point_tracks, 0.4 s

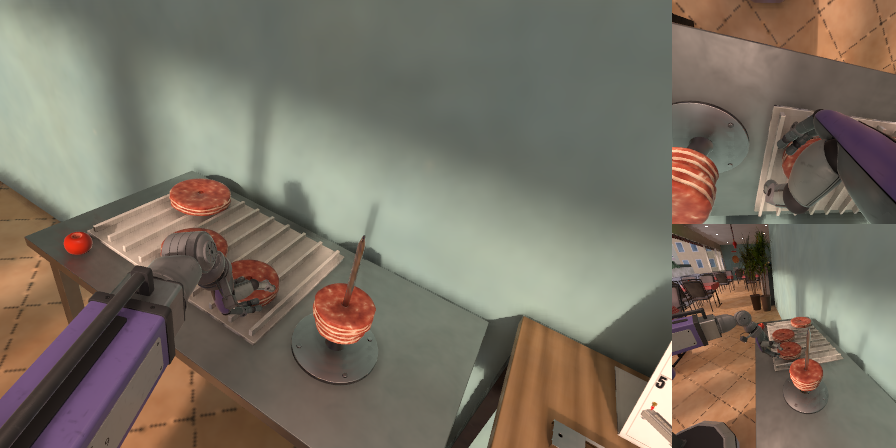R -153 151 815, 69 10 72, -58 67 47, 44, tips 15 18 122, 24 77 123, 6 78 122, -8 31 78, -18 32 70. Base. Camera 725, 17 -81 -56
0: (207.8, 298.3, 0.729)
1: (268.8, 286.8, 0.800)
2: (253.6, 304.7, 0.830)
3: (0.015, 0.018, 0.122)
4: (0.024, 0.077, 0.123)
5: (0.006, 0.078, 0.122)
6: (-0.008, 0.031, 0.078)
7: (-0.018, 0.032, 0.070)
base: (0.000, 0.000, 0.000)

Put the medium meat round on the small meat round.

0: (194.5, 295.1, 0.728)
1: (247.4, 278.6, 0.825)
2: (227.7, 293.7, 0.848)
3: (0.015, 0.019, 0.122)
4: (0.024, 0.078, 0.123)
6: (-0.009, 0.032, 0.078)
7: (-0.018, 0.033, 0.070)
